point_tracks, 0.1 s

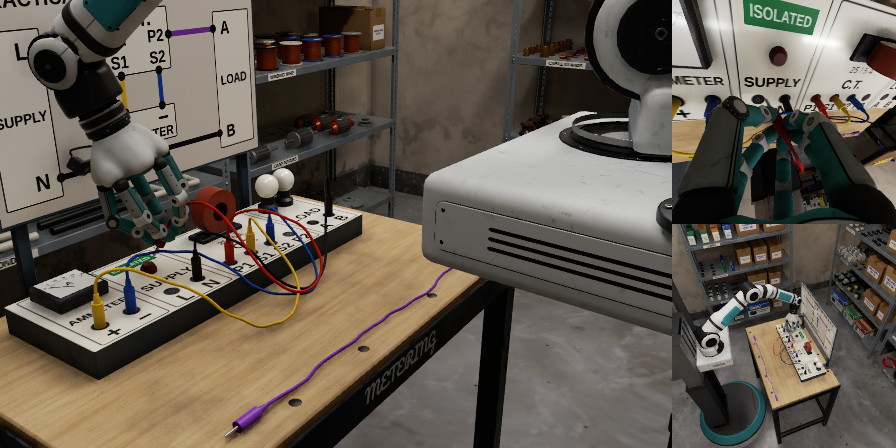R -226 4 946, 41 83 39, 90 -43 -2, 16, tips 0 -27 145, 11 -5 146, 7 8 145, -7 8 144, -11 -4 147. Base. Camera 1267, -1 -93 -36
0: (122.3, 149.4, 0.900)
1: (156.8, 231.9, 0.947)
2: (180.3, 220.5, 0.946)
3: (0.000, -0.027, 0.145)
4: (0.011, -0.005, 0.146)
5: (0.007, 0.008, 0.145)
6: (-0.007, 0.008, 0.144)
7: (-0.011, -0.004, 0.147)
base: (0.000, 0.000, 0.000)

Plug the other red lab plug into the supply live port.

0: (123.7, 157.4, 0.904)
1: (158.4, 238.8, 0.951)
2: (179.5, 228.9, 0.950)
3: (0.000, -0.011, 0.136)
4: (-0.020, 0.007, 0.120)
5: (-0.010, -0.012, 0.125)
6: (0.009, -0.012, 0.125)
7: (0.022, 0.007, 0.119)
